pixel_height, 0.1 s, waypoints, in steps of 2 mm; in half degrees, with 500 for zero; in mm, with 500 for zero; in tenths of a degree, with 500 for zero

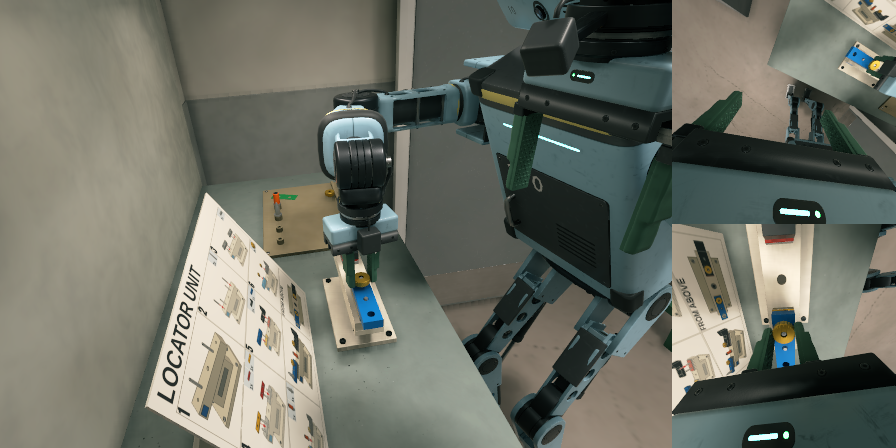R 20 424 531, -1 100 1, 94 0 33, 29. L 194 168 300, 0 100 0, -36 0 93, 110. Base. Camera 1407, -3 51 86, 100 5 0

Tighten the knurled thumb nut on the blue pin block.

R360275492500499501510 L569201619500500500500 B500500500
